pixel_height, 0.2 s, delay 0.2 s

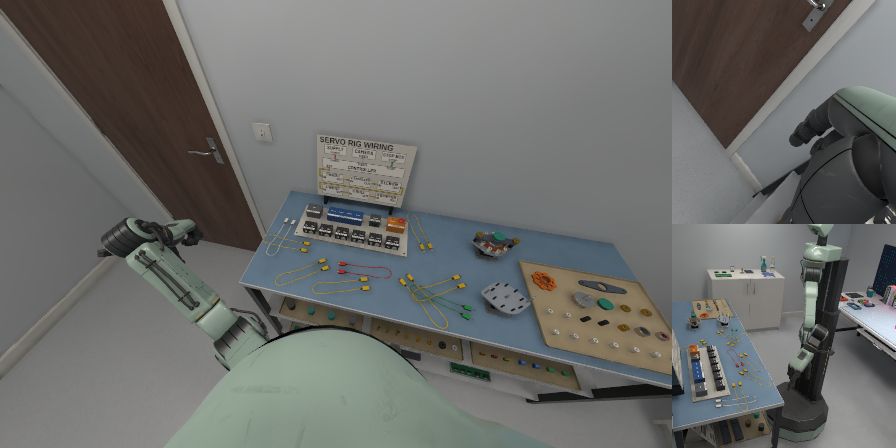R -486 624 413, 0 100 0, -13 0 99, 83, tips 19 -13 147, 20 125 148, 8 52 89, -13 48 80. Base. Head -8 50. Camera 843, 0 76 65, 100 0 0

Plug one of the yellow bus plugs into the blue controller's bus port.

R199248221500506505491t500505501i499488502m500500500r500500500 B500500500 E501500
